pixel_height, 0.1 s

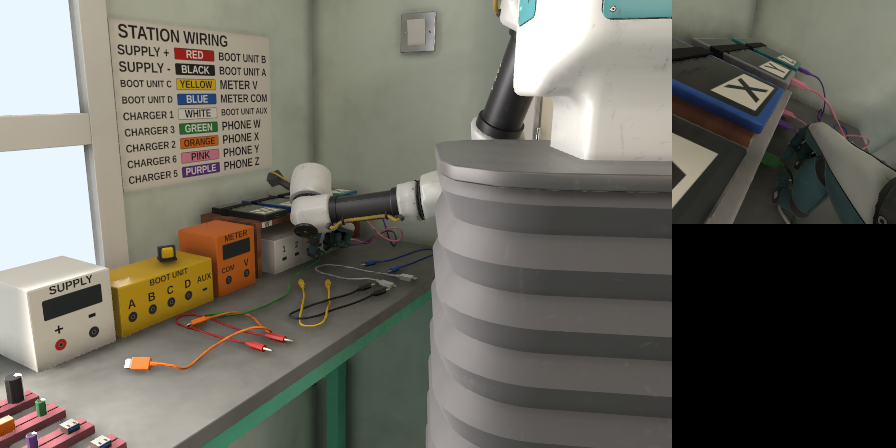R -32 340 1162, -17 96 24, 57 -10 81, 10, tips 15 29 106, 18 64 108, 6 44 67, -10 40 59, -22 41 52. Base. Camera 361, 0 23 97, 100 0 0

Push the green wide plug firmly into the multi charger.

R320254021500500500495t502505500i500495500m500500507r500500507l501498507 B500500500
